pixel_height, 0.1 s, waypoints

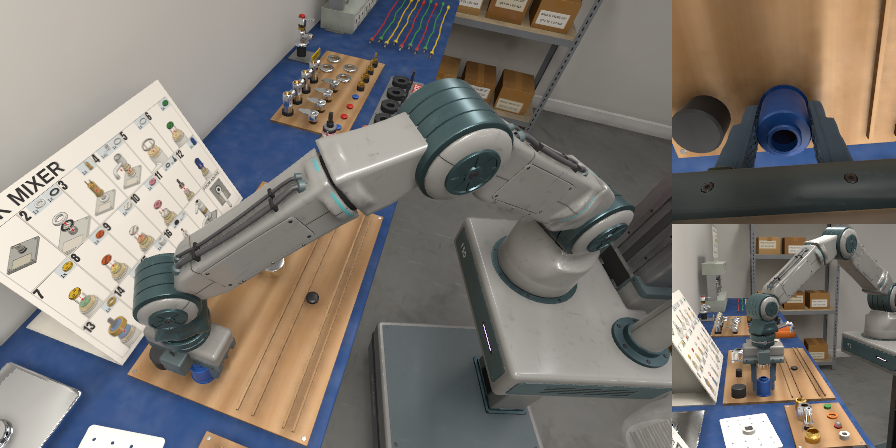R -160 616 228, 0 100 0, 95 0 -32, 38. Camera 641, 6 75 66, 100 -9 0

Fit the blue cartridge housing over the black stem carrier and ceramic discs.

R201361033500499500494
